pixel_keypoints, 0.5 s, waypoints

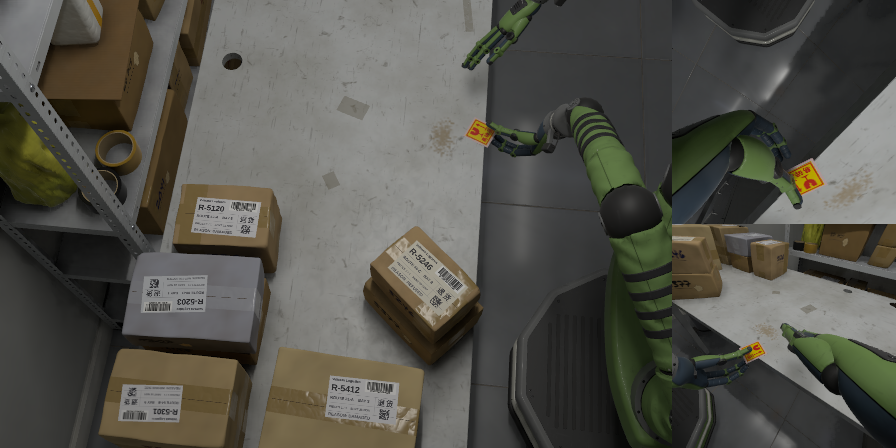R 435 -384 1924, 27 68 68, -96 25 14, 31, tips 62 122 84, 27 162 112, 4 173 119. L 378 -216 1957, -82 -24 53, -36 -51 -78, 48, tips 15 -10 146, 23 -72 143, 6 -73 143. Camera 1736, -6 -39 -92

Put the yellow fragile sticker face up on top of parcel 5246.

R678189500693250501675258500t500500500i500500500m500500500 L703375501653351503657372499t500494500i500507500m500506500
